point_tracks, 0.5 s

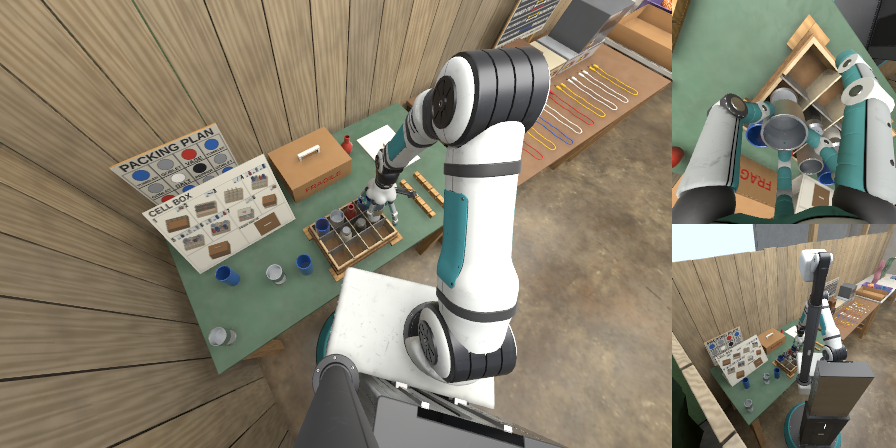R 151 -69 938, 0 43 90, -94 31 -15, 48, tips 0 -32 146, 89 -29 145, 19 27 146, -18 26 146, -89 -29 145. Base. Camera 965, 0 -43 -90
0: (381.6, 186.3, 0.829)
1: (384.5, 201.6, 0.943)
2: (367.6, 207.2, 0.933)
3: (0.000, -0.032, 0.146)
4: (0.089, -0.029, 0.145)
5: (0.019, 0.027, 0.146)
6: (-0.018, 0.026, 0.146)
7: (-0.089, -0.029, 0.145)
base: (0.000, 0.000, 0.000)

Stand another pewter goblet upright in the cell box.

0: (380.9, 188.2, 0.840)
1: (382.0, 203.8, 0.953)
2: (368.9, 208.1, 0.945)
3: (0.000, -0.019, 0.141)
4: (0.090, -0.029, 0.145)
5: (0.011, 0.018, 0.142)
6: (-0.010, 0.017, 0.142)
